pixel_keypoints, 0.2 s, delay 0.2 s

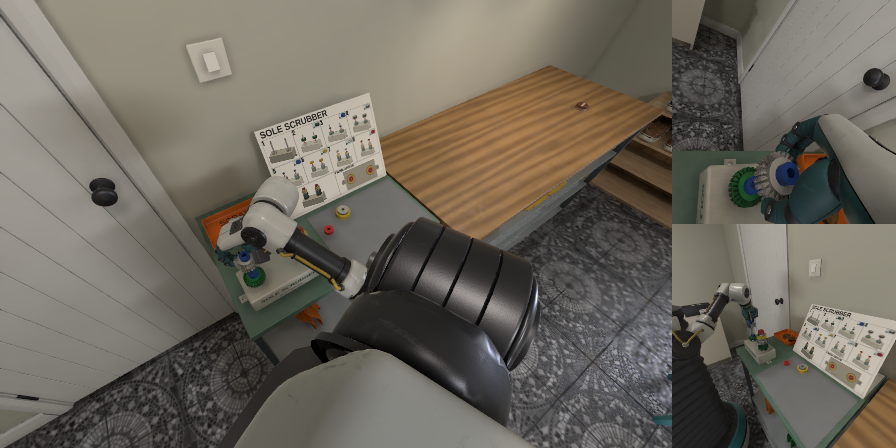R -215 84 666, 0 58 81, -100 1 -1, 49, tips 15 14 124, 24 77 125, 7 78 126, -10 43 56, -22 42 51. Base. Head -57 52. Camera 750, 0 -61 -79

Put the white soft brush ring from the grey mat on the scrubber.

R395511507420552506398552506t500512499i499494500m500494499r500500500l500500500 B500500500 E501500
